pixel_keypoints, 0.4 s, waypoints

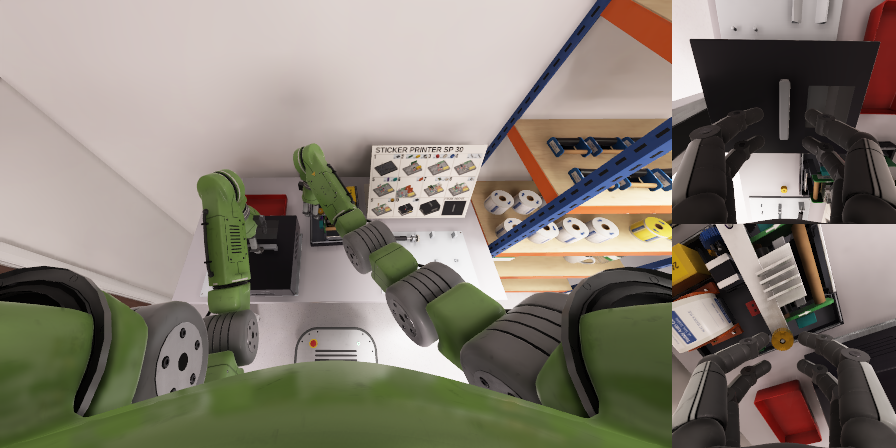R -75 -56 853, 0 50 87, -32 82 -47, 31, tips 18 -23 146, 18 24 147, -18 23 147, -18 -24 146. L -253 49 715, 0 50 87, 0 -87 50, 46, tips 18 31 147, 18 -31 146, -18 -31 147, -18 31 146. Base. Head 0 60. Camera 827, 0 -50 -87

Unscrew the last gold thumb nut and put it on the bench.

R478444503487467502475482504t500499500i500500500m500500500r500501500 L407493500422506503419538496t500500500i500499500m500499500r500500500 B500500500
